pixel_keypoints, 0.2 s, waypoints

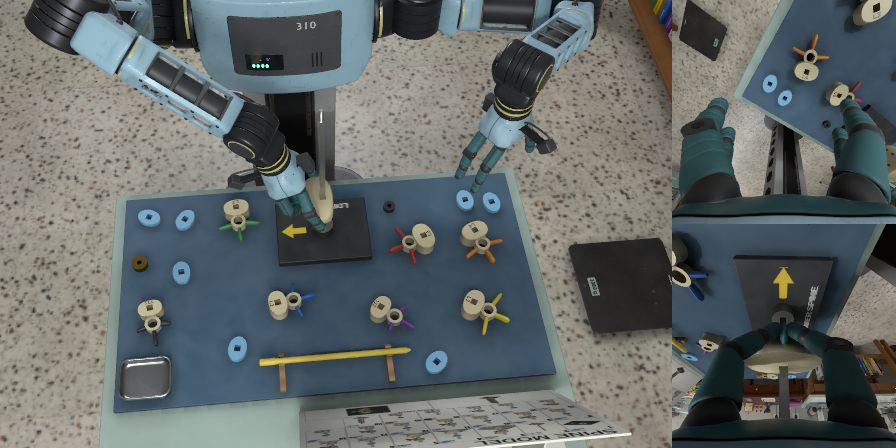R -52 -39 1319, 34 45 83, -12 -85 51, 2, tips 19 -9 131, 19 9 131, -19 51 132, -19 -53 132. L 273 -110 1296, -1 53 85, -77 54 -35, 112, tips 19 66 131, 19 -66 131, -19 -66 131, -19 66 131. Base. Camera 1219, 1 -53 -85

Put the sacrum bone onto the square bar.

R443429522470486522469474520t500512495i500481491m501475499r501521500 L672334500 B500500500
